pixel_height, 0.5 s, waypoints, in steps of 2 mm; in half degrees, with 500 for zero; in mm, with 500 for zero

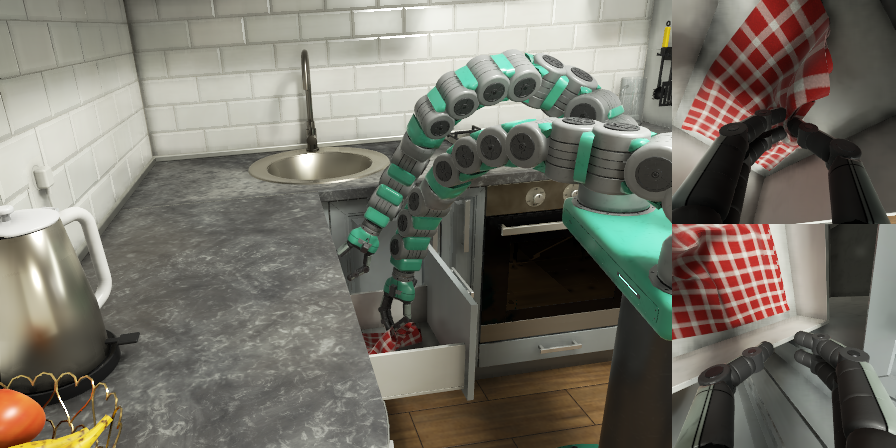R -13 692 1399, -52 85 -6, -85 -52 1, 22, tips 0 -20 146, 12 19 146, -12 19 147. L 114 816 1299, -22 97 -7, 73 12 -67, 0, tips 0 12 145, 12 -4 147, -12 -3 147. Camera 1324, -2 36 93, 100 6 0

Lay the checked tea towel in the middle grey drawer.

R344272316500500500501t500500500i500500500m500501500 L384324248499500501500t500490496i500509496m500508496
